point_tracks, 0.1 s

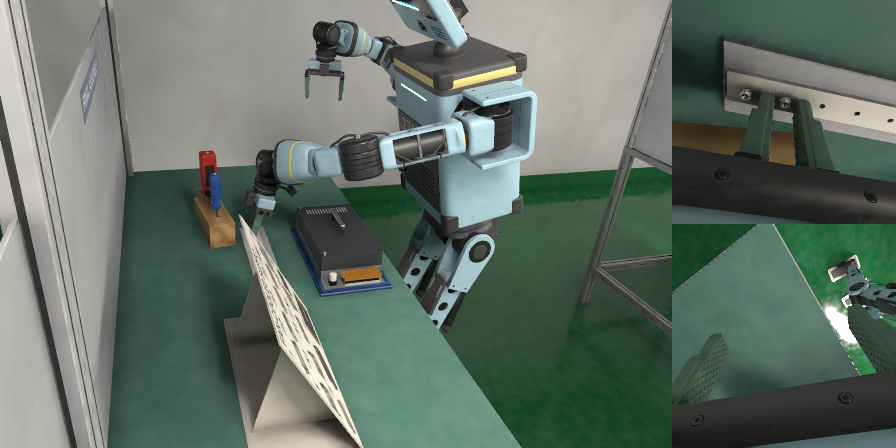R -42 -445 1975, -6 89 46, 100 8 -2, 103. L -235 16 1618, -31 88 37, 28 46 -84, 18. Base. Camera 806, 6 -88 -46
0: (324.4, 59.4, 1.920)
1: (305.1, 93.4, 1.976)
2: (340.5, 95.9, 1.973)
10: (263.2, 190.9, 1.573)
11: (253.3, 231.9, 1.602)
12: (251.1, 225.6, 1.634)
base: (0.000, 0.000, 0.000)

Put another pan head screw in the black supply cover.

10: (263.2, 190.9, 1.573)
11: (252.8, 230.4, 1.610)
12: (251.6, 227.1, 1.626)
